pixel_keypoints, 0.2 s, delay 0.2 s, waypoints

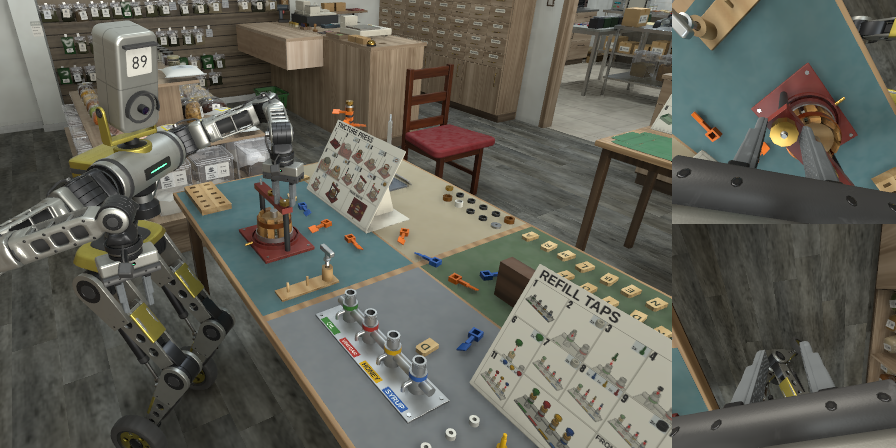R -418 165 1022, 0 88 48, -82 27 -51, 38. L -152 -69 1444, 0 88 48, -93 -18 32, 39. Base. Camera 817, 0 -88 -48

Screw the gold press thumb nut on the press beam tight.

R291543500 L446408500441463499455466501
